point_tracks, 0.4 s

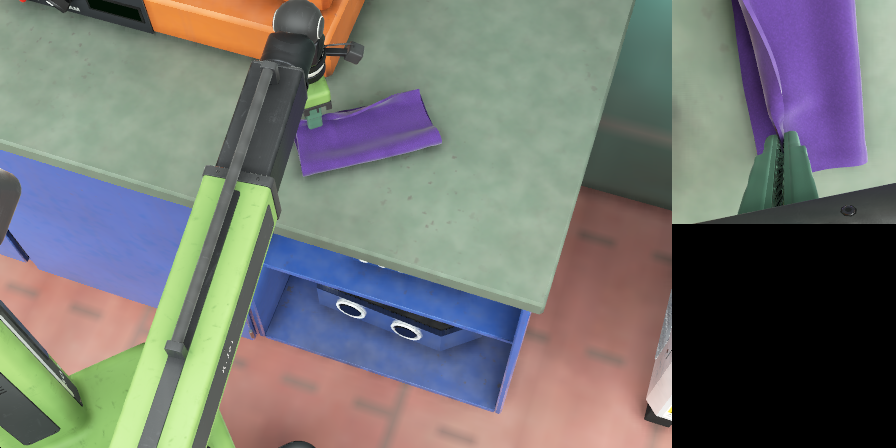R -38 -179 1734, 7 45 89, 30 84 -44, 4. Camera 2413, -6 -45 -89
0: (305.9, 76.2, 1.627)
1: (310.3, 111.3, 1.740)
2: (314.5, 122.7, 1.729)

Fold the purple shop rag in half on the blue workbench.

0: (306.1, 76.9, 1.629)
1: (310.7, 112.8, 1.741)
2: (314.3, 122.4, 1.732)
